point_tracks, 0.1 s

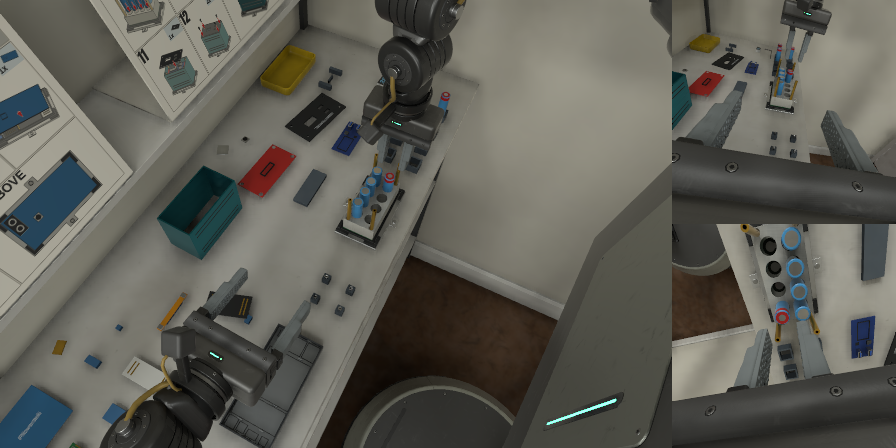R 96 -110 779, -3 51 86, -89 -40 21, 27. L -82 89 582, 46 -63 62, 88 42 -23, 82. Base. Camera 1585, 2 -51 -86
0: (403.5, 104.6, 0.676)
1: (405.5, 162.4, 0.774)
2: (379.5, 152.0, 0.784)
10: (208.8, 375.1, 0.508)
11: (304.7, 313.5, 0.571)
12: (235.3, 276.5, 0.594)
base: (0.000, 0.000, 0.000)

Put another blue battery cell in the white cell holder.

0: (407.7, 89.4, 0.685)
1: (409.1, 148.4, 0.783)
2: (383.4, 138.4, 0.793)
10: (209.2, 374.6, 0.508)
11: (305.0, 313.1, 0.571)
12: (235.6, 276.2, 0.594)
